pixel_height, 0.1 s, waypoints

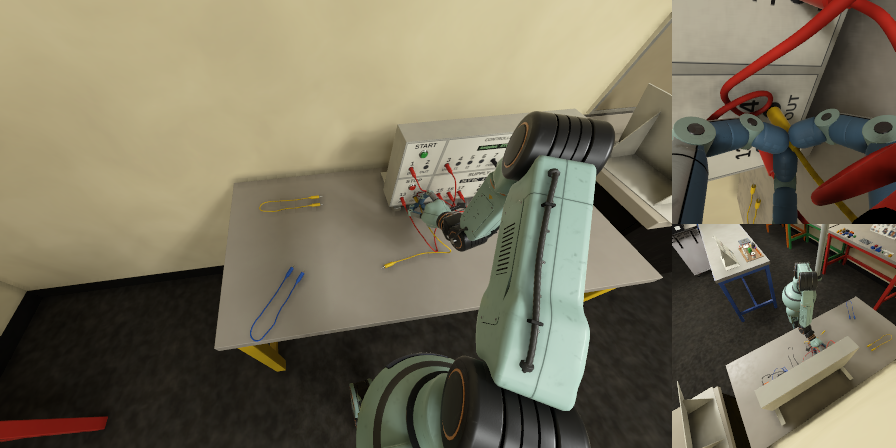R 297 696 596, -25 45 86, -22 84 -50, 4, tips 0 -5 128, 10 7 130, -10 7 130. Base. Head -9 54. Camera 762, 0 81 58, 100 0 0

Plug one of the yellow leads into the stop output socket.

R417201064500500500496t500498502i497498499m502498500 B500500500 E501500
